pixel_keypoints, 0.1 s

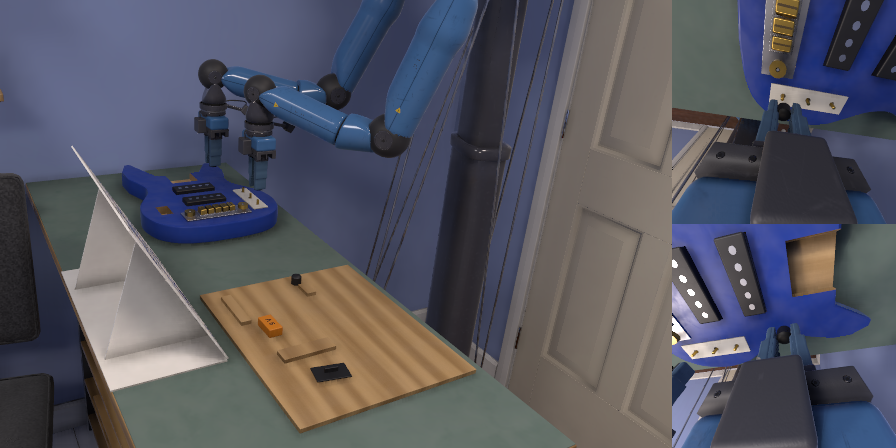R -325 -170 1704, -8 92 39, -52 -37 77, 20. L -192 -102 1575, -8 92 39, -50 -37 78, 19. Base. Camera 652, 7 -92 -40

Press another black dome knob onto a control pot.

R377336500379405503375400497 L422366500419434497423440503 B500500500
